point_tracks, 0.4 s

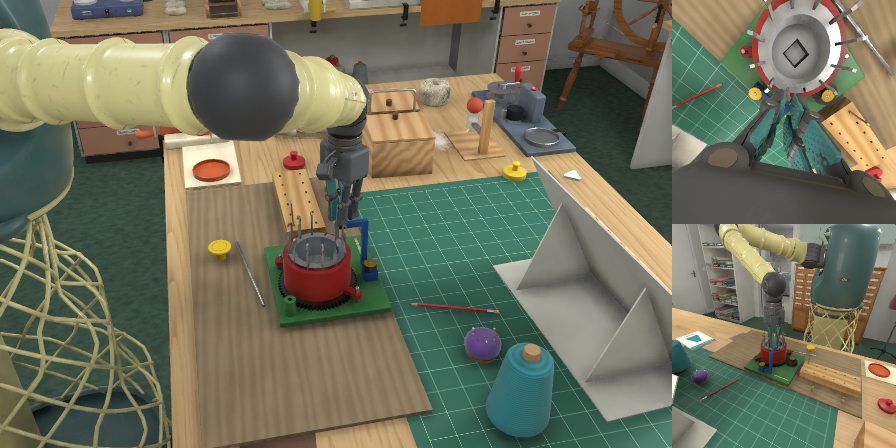R 15 -25 1311, -1 81 58, -68 -43 59, 10. Base. Camera 919, 0 -81 -58
0: (343.4, 155.9, 1.242)
1: (347.9, 213.3, 1.303)
2: (337.2, 206.8, 1.320)
base: (0.000, 0.000, 0.000)

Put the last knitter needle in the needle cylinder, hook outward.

0: (338.7, 135.5, 1.229)
1: (343.9, 194.2, 1.291)
2: (332.5, 188.3, 1.307)
